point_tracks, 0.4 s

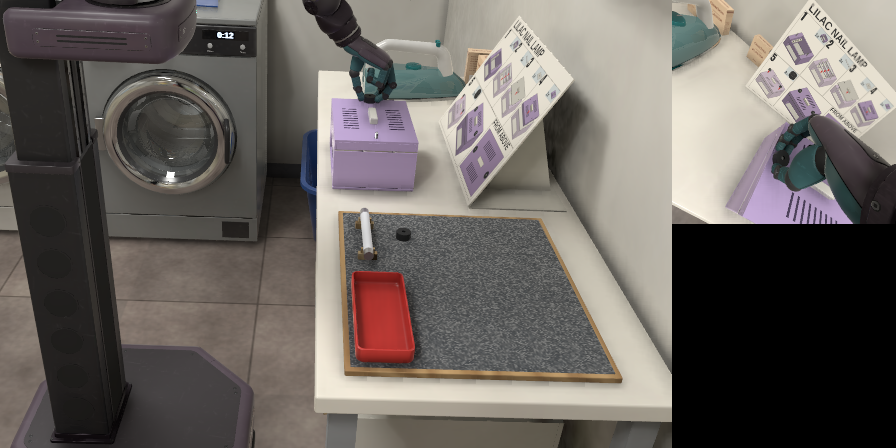R 72 -273 1596, -5 86 50, 100 0 9, 18, tips 16 29 124, 23 61 124, 6 63 124, -10 42 57, -22 42 52. Base. Camera 685, 5 -86 -50
0: (373.5, 38.8, 1.535)
1: (360.3, 94.3, 1.594)
2: (377.9, 94.7, 1.598)
3: (0.016, 0.029, 0.124)
4: (0.023, 0.061, 0.124)
5: (0.006, 0.063, 0.124)
6: (-0.010, 0.042, 0.057)
7: (-0.022, 0.042, 0.052)
base: (0.000, 0.000, 0.000)

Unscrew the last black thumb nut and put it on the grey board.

0: (372.9, 38.9, 1.533)
1: (366.6, 96.3, 1.584)
2: (370.3, 92.9, 1.603)
3: (0.016, 0.048, 0.117)
4: (0.022, 0.058, 0.123)
5: (0.006, 0.056, 0.121)
6: (-0.010, 0.042, 0.056)
7: (-0.021, 0.042, 0.052)
